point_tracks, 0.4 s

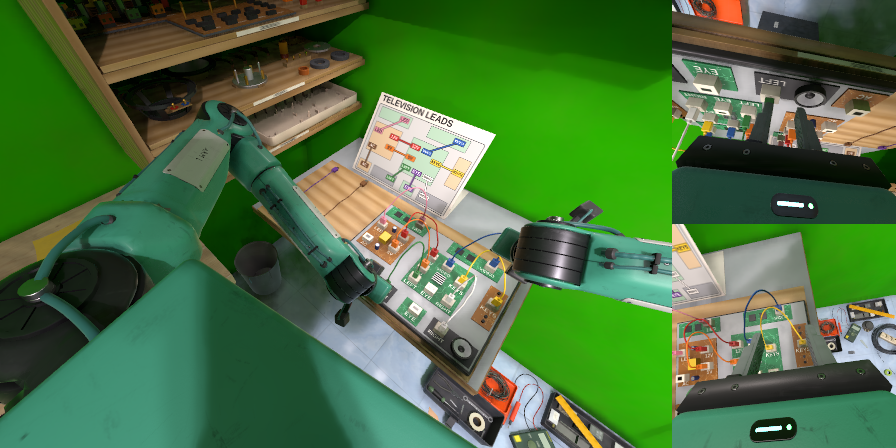R 370 68 535, 44 14 89, 73 52 -44, 55. L 105 145 685, 38 21 90, -73 -53 43, 30. Base. Head 32 50. Camera 703, 0 -64 -77
0: (533.0, 255.3, 0.428)
1: (501.1, 246.6, 0.551)
2: (539.8, 268.1, 0.518)
10: (362.3, 278.3, 0.577)
11: (368.2, 273.5, 0.696)
12: (383.6, 285.5, 0.674)
base: (0.000, 0.000, 0.000)
head: (0.560, 0.868)

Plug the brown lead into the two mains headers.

0: (532.1, 255.0, 0.428)
1: (500.6, 246.3, 0.551)
2: (539.2, 267.8, 0.518)
10: (345.9, 231.5, 0.642)
11: (341.7, 248.7, 0.753)
12: (356.0, 259.5, 0.730)
base: (0.000, 0.000, -0.001)
head: (0.560, 0.867)
